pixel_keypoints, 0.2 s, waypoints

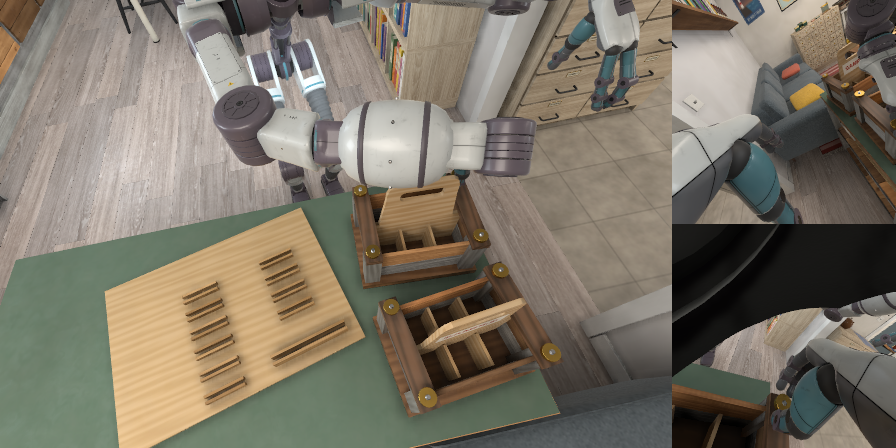R 282 -122 751, 11 45 88, 16 -89 44, 30, tips 22 32 154, 34 82 154, 9 81 155. L 512 -303 684, 8 50 86, -34 -80 49, 119, tips 21 14 152, 30 -130 154, 6 -130 154. Camera 1523, -7 -50 -86

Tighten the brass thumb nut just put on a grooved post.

R635364497622429499617410495t500499500i500490500m500494500 L777197501717258500763315501
